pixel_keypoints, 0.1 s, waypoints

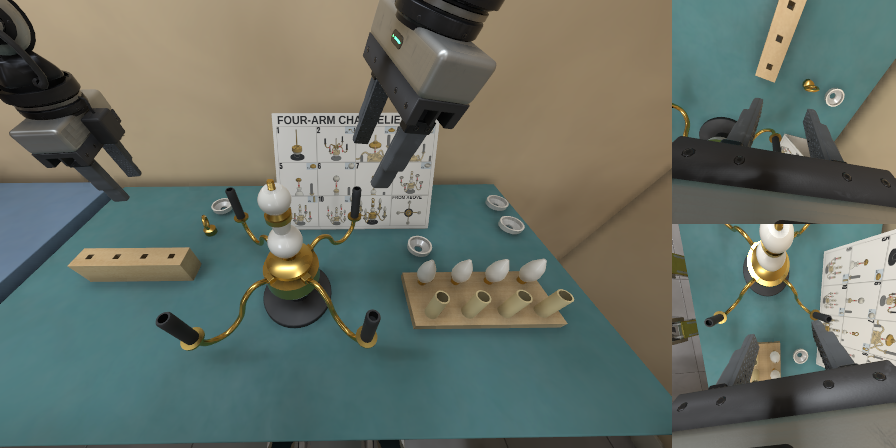R 43 -81 262, -24 55 80, -23 -83 50, 64. L -353 -71 376, -6 61 79, -18 -79 59, 50. Base. Head 0 46. Camera 475, 0 -70 -72

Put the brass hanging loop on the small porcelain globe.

R716195486655425531591366473 L275362711315435638325463676 B500500500 E501499
